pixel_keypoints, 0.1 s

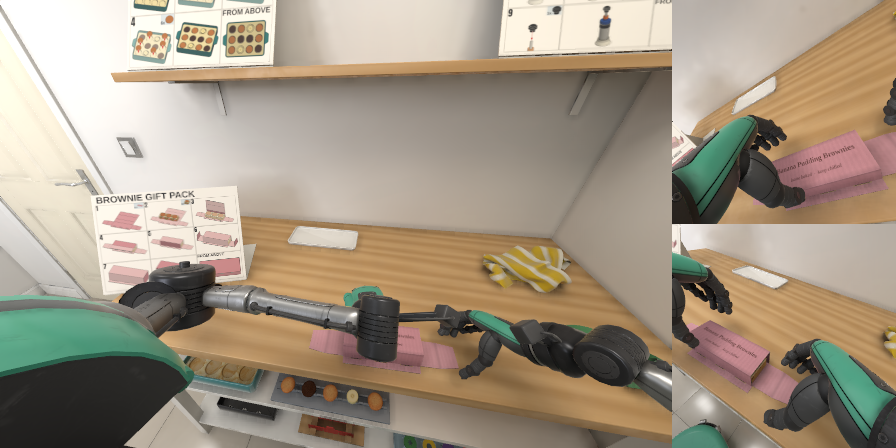R 241 256 454, -45 78 44, -4 -51 86, 71, tips 15 6 125, 21 89 126, 4 94 126, -12 91 122, -28 95 107. L 79 215 484, 8 78 61, 4 61 -79, 73, tips 15 -3 125, 21 -92 126, 4 -91 126, -13 -90 122, -28 -93 108. Base. Head 28 30. Camera 535, -2 -85 -53

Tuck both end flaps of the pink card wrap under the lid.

R665632506626710523613661489t500512500i500489500m500488500r500488500l501491502 L524593525532671524522624497t500489500i500510500m500512500r500512500l500512501 B500500500 E499500
